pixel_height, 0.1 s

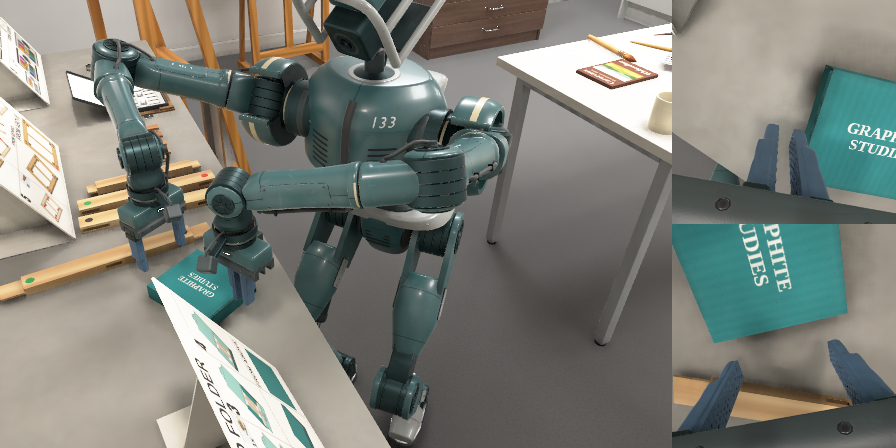R -321 708 859, 0 100 0, -58 0 -82, 80. L -155 706 743, 1 100 0, -81 0 58, 12. Base. Camera 761, 0 60 80, 100 0 0

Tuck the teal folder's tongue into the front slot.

R158224098500500500530 L258272099500500500540 B500500500
